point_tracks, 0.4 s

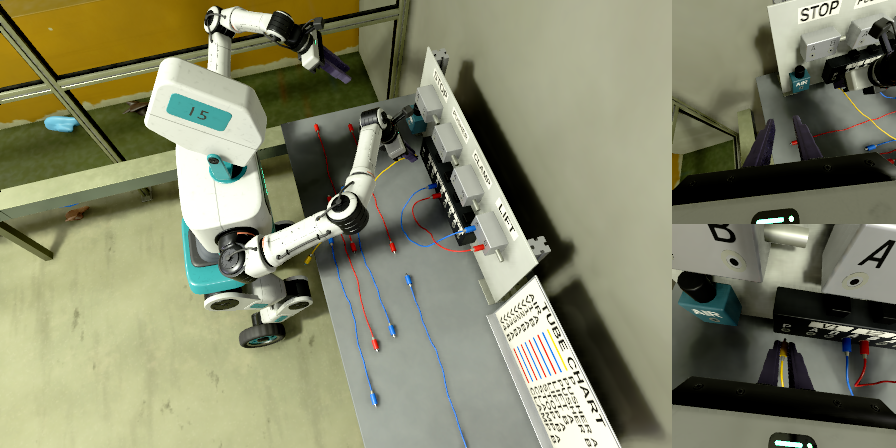R 243 -219 1409, 54 25 80, 25 86 -44, 14. L 29 -464 1356, 69 26 67, 9 89 -44, 34. Base. Camera 2109, -3 -44 -90
0: (394.5, 139.7, 1.313)
1: (409.0, 150.5, 1.417)
2: (412.4, 158.8, 1.402)
10: (316.4, 52.2, 1.275)
11: (345.3, 79.1, 1.344)
12: (343.5, 66.1, 1.368)
base: (0.000, 0.000, 0.000)

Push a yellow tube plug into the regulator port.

0: (394.8, 139.7, 1.313)
1: (410.0, 152.1, 1.414)
2: (412.1, 157.2, 1.405)
